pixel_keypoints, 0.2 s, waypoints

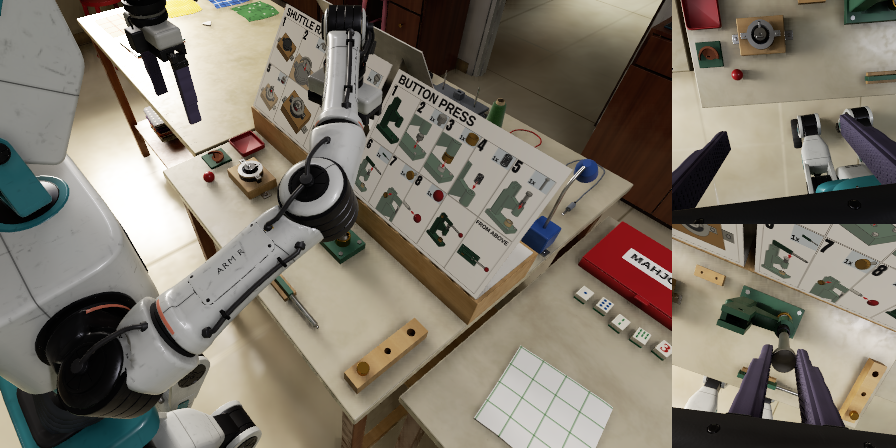R 15 -130 846, 0 66 75, 78 47 -41, 27. L -325 -249 870, 0 66 75, 67 56 -49, 128. Base. Camera 833, 0 -66 -75

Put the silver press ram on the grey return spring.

R507326506503400499511406512 L323231500 B500500500
